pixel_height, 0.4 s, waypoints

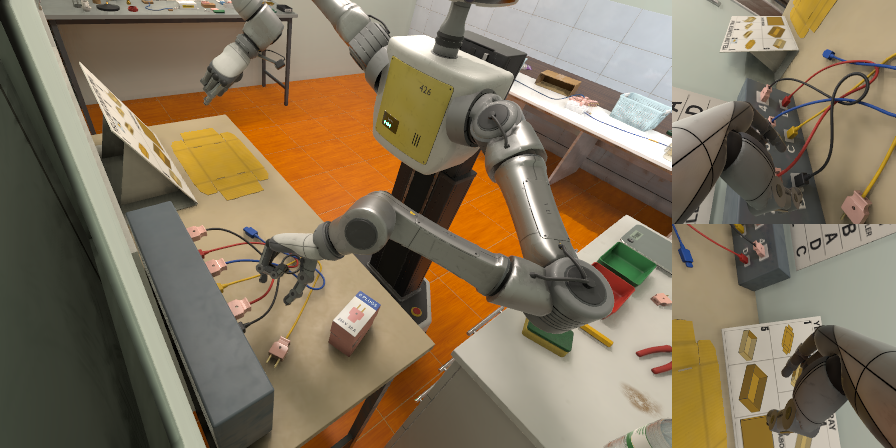R -279 432 942, -52 83 20, -34 1 -94, 30, tips 13 19 134, 16 83 135, 7 47 80, -11 43 71. L -36 539 397, -29 89 -35, 78 1 -62, 33, tips 13 -17 134, 17 -84 135, 7 -47 80, -11 -44 71. Base. Camera 686, 10 67 73, 99 -14 0

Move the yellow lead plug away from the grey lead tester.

R214096253500500500501t500500500i500500500m500500500r500501500 L284329067502494497501t500500500i500500500m500500499r500500500 B500500500
